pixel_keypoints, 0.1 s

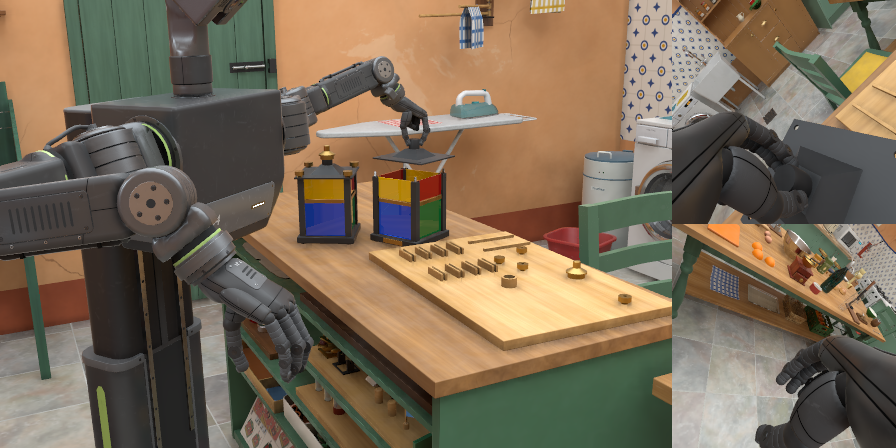R -72 144 790, 3 96 26, 98 2 -17, 40, tips 13 13 104, 18 66 105, 3 66 106, -10 66 102, -23 68 92. L 199 -210 1922, 3 96 27, -95 11 -30, 19, tips 13 -22 105, 20 -53 105, 6 -55 106, -9 -36 47, -18 -36 43. Base. Camera 572, -3 -96 -26

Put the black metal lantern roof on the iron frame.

R424541500401703500461707499t500500500i500500500m500500500r500501500l500500500 L573314506568385508577384506t501485496i499507498m500508497r500500500l500500500 B500500500
